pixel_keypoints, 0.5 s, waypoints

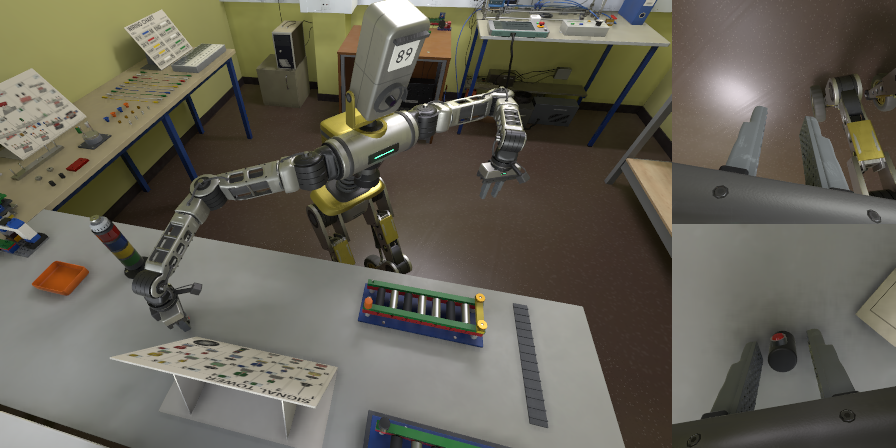R -450 287 928, 3 67 75, 56 61 -56, 40. L 516 -102 1059, 4 67 74, -98 15 -9, 30. Base. Camera 1665, -4 -67 -74

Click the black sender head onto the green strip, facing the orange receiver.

R330614503347639491349647515 L663411500 B500500500
